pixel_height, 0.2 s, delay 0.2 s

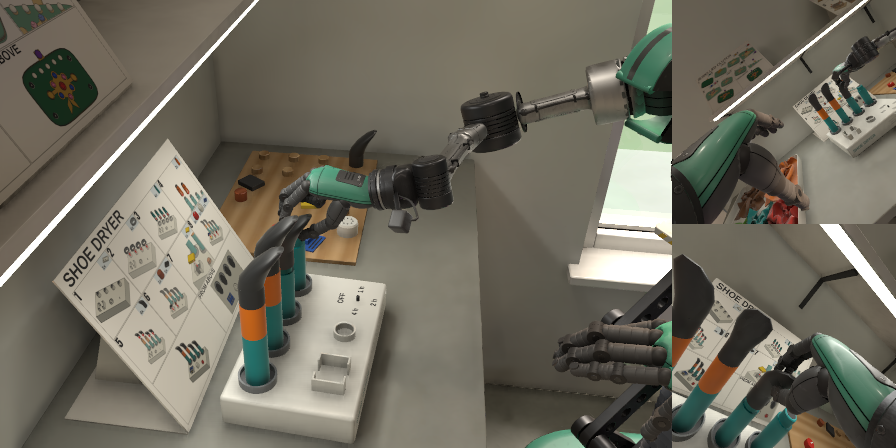R -58 574 886, -58 80 12, -78 -59 19, 16, tips 15 30 124, 24 61 125, 7 61 125, -10 43 56, -22 42 51. L 270 495 478, -56 79 26, 71 62 -33, 96, tips 15 12 123, 21 -106 124, 4 -106 125, -13 -107 122, -28 -104 102. Base. Camera 806, 0 54 84, 100 -1 0

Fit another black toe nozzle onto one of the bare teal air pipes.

R294231222500500500485t503521493i498489496m499491496r500500500l500500500 B500500500
